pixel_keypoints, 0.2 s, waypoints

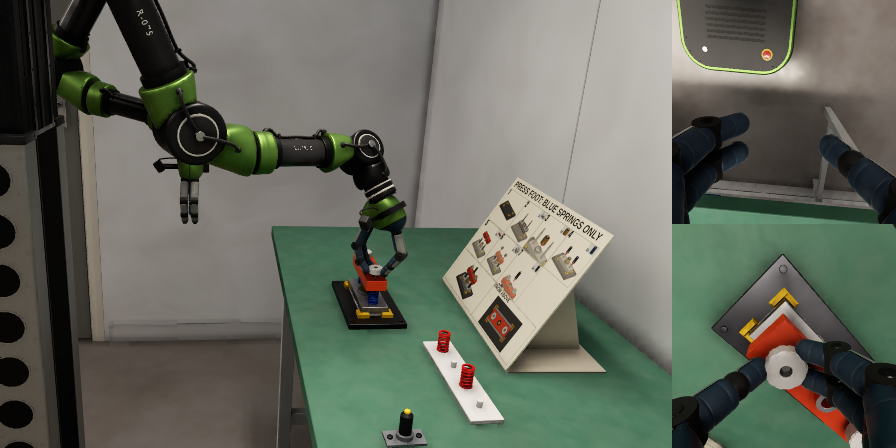R 82 88 1243, -11 94 33, -87 -26 42, 19, tips 0 -19 145, 12 17 146, -12 18 146. L -348 -26 1472, -6 96 26, -14 -26 95, 50, tips 0 34 145, 12 -33 147, -12 -33 147. Base. Camera 1366, 7 -95 -30

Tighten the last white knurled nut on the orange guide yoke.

R545480499542566498536559502t500516494i500489496m500490497 L355409500t500500500i500500500m500500500 B500500500
